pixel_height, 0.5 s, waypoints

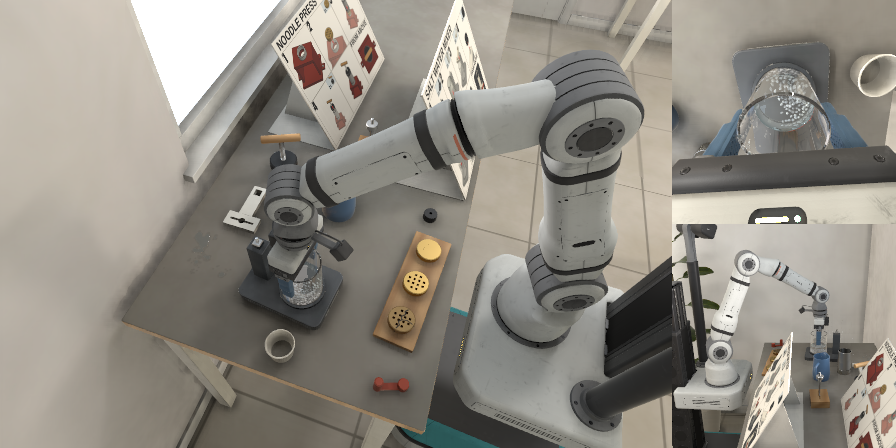R -58 702 387, 0 100 0, -42 0 -91, 80. Base. Camera 794, 1 82 58, 100 -1 0

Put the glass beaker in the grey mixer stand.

R299270091500500500516 B500500500
